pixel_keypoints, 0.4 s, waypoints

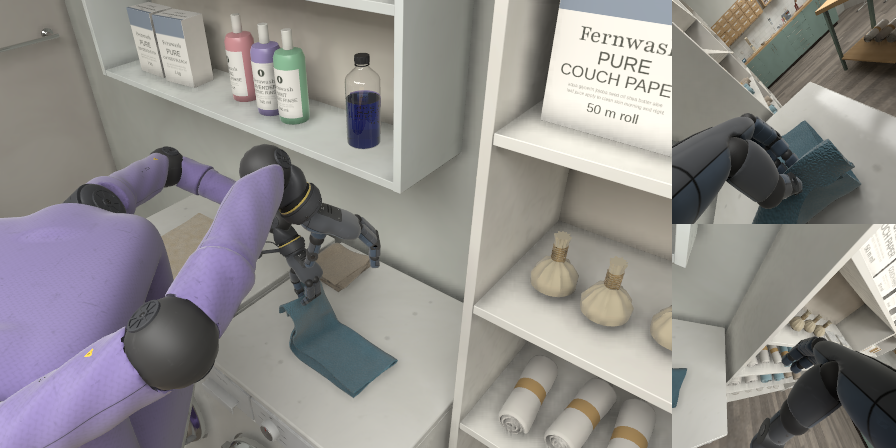R 9 54 891, 5 82 57, 100 -7 1, 83, tips 17 -11 104, 26 92 107, 7 92 107. L -70 177 1349, 5 83 55, -72 -35 60, 5, tips 16 -20 106, 26 -40 106, 7 -40 106. Camera 1062, -5 -82 -57

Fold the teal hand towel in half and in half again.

R501453500 L478574498479629497485634500t504464485i500521486m500512493
